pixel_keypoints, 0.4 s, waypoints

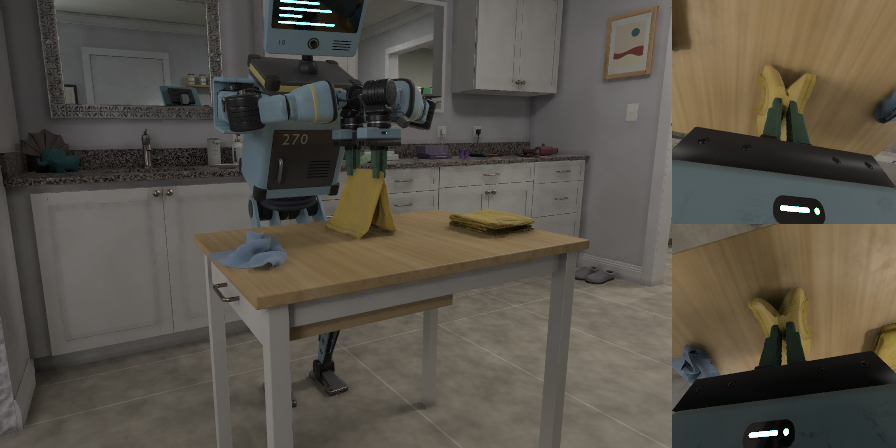R 50 -155 1329, 2 98 18, 88 -10 46, 8. L 115 -135 1209, 1 98 18, -88 10 -47, 9. Base. Camera 1017, -1 -98 -18

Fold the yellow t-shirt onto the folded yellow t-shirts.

R515340495513402496519403493 L542336494538404496545404493 B500500500
